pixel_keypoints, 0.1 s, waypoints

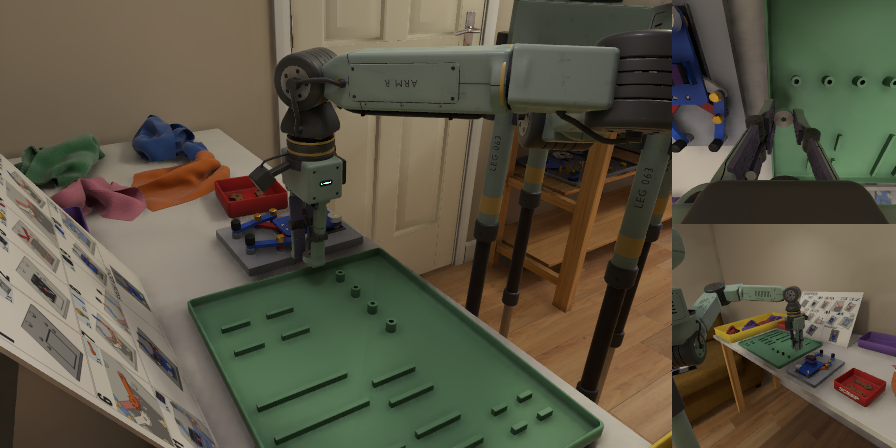R -35 37 756, -1 89 46, 49 40 -77, 23. Camera 436, 1 -89 -45

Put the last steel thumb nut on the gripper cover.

R478357560471466545488473568
